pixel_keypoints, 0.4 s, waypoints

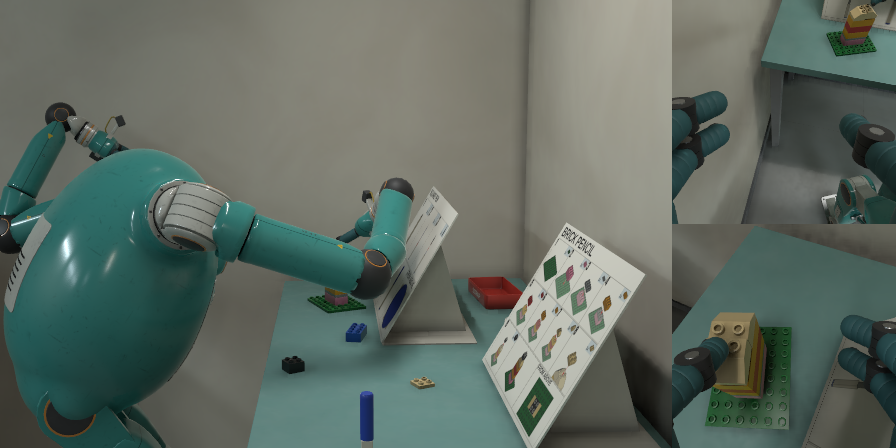R 48 58 2088, -35 52 78, 89 -9 45, 71, tips 0 -45 146, 12 44 147, -12 43 147. L -463 -127 2185, 81 54 23, 17 16 -97, 72, tips 0 45 145, 12 -44 147, -12 -44 147. Base. Camera 548, -1 -99 -17

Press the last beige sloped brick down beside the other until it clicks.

R539511502501553501539547502t500500500i500500500m500500500 L268380500310424498311418502t500500500i500500500m500500500 B500500500
